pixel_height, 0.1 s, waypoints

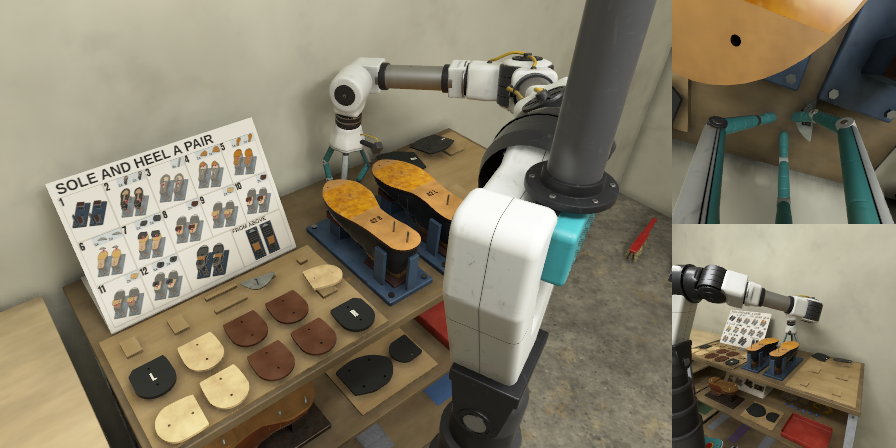R 18 808 1137, -4 100 5, -91 -1 -42, 27, tips 0 -21 199, 17 10 199, -17 10 199. Base. Camera 823, 0 62 78, 100 0 0

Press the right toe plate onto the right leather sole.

R341193015500500500501t500500500i500501500m500500500 B500500500
